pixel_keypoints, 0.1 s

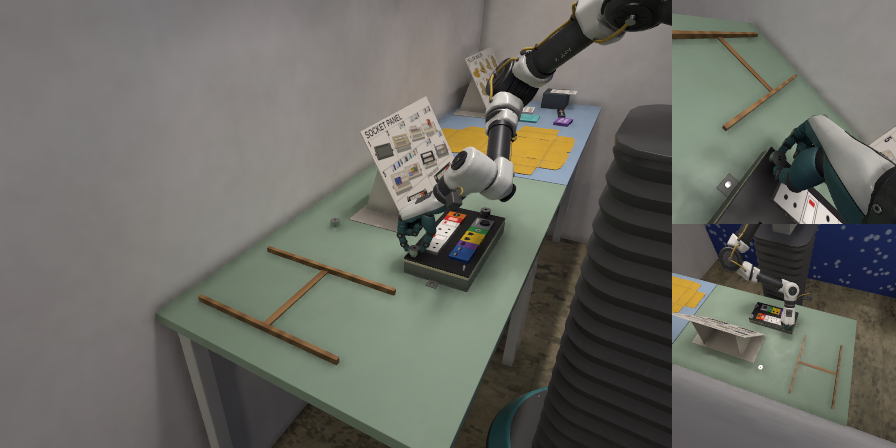R 179 52 994, 4 87 49, -93 -14 34, 8, tips 13 31 124, 17 63 126, 7 44 69, -10 41 63, -21 41 56. Base. Camera 599, -4 -87 -48

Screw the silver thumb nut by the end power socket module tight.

R579462499585535497570531500t502495500i499503500m500500499r500500500l500500500 B500500500
